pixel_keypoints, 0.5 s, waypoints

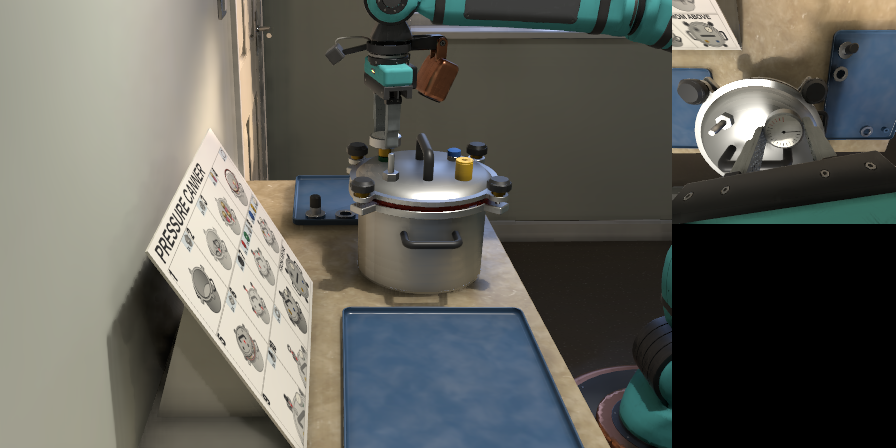R 82 -147 1227, 0 92 40, -24 -39 89, 50. Camera 1439, 0 -92 -40

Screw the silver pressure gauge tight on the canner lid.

R551255500556375496541354504
